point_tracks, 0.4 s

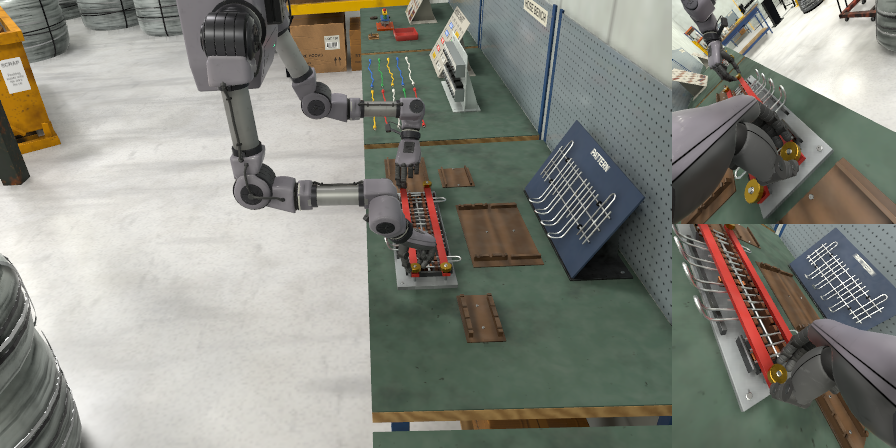R 206 107 1495, 8 86 51, 82 -34 45, 27, tips 15 27 124, 22 69 126, 5 67 125, -12 42 58, -27 38 53. L 221 -139 1891, 7 84 53, 26 -53 81, 28, tips 15 -25 124, 22 -68 125, 5 -67 125, -11 -40 59, -27 -38 54. Base. Camera 955, -7 -85 -52
0: (414.0, 224.6, 1.434)
1: (407.3, 267.4, 1.485)
2: (421.0, 260.6, 1.506)
3: (0.015, 0.027, 0.124)
4: (0.022, 0.069, 0.126)
5: (0.005, 0.067, 0.125)
6: (-0.012, 0.042, 0.058)
7: (-0.027, 0.038, 0.053)
10: (401.7, 147.4, 1.827)
11: (403.2, 177.3, 1.910)
12: (400.8, 184.2, 1.871)
13: (0.015, -0.025, 0.124)
14: (0.022, -0.068, 0.125)
15: (0.005, -0.067, 0.125)
16: (-0.011, -0.040, 0.059)
17: (-0.027, -0.038, 0.054)
base: (0.000, 0.000, 0.000)

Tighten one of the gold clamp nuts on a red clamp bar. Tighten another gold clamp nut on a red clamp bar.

0: (414.1, 224.5, 1.433)
1: (413.2, 269.9, 1.473)
2: (415.0, 257.3, 1.519)
3: (0.015, 0.022, 0.124)
4: (0.023, 0.073, 0.126)
5: (0.005, 0.072, 0.125)
6: (-0.012, 0.040, 0.065)
7: (-0.027, 0.038, 0.058)
10: (401.3, 147.2, 1.828)
11: (397.0, 177.6, 1.912)
12: (406.5, 183.9, 1.869)
13: (0.016, -0.021, 0.124)
14: (0.022, -0.071, 0.125)
15: (0.005, -0.072, 0.125)
16: (-0.011, -0.040, 0.062)
17: (-0.027, -0.038, 0.056)
